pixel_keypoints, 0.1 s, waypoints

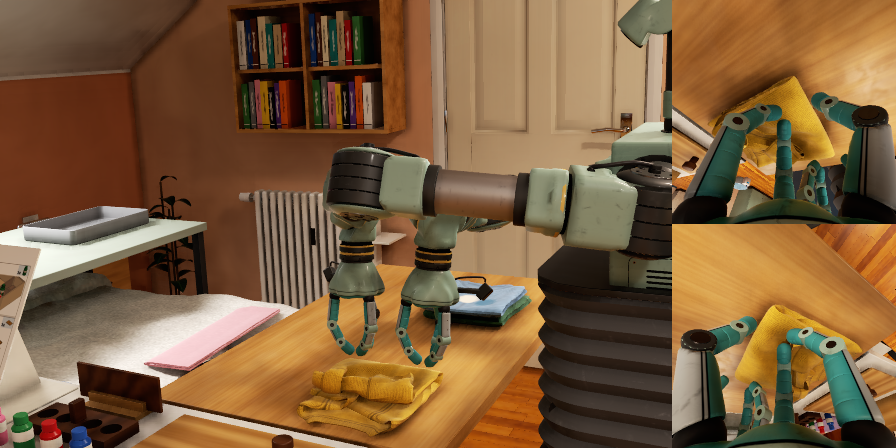R 148 219 1337, -7 99 12, -48 7 -87, 29, tips 0 -43 147, 11 6 147, -11 6 147. L 36 212 1398, 0 100 8, 49 -7 87, 29, tips 0 43 146, 10 -6 147, -11 -6 146. Base. Camera 558, -5 -98 -21

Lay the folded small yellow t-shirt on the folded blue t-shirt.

R593595501594695503582707500i501500500m500500500 L520584501527681503513691500t500500500i500500500m499499500 B500500501
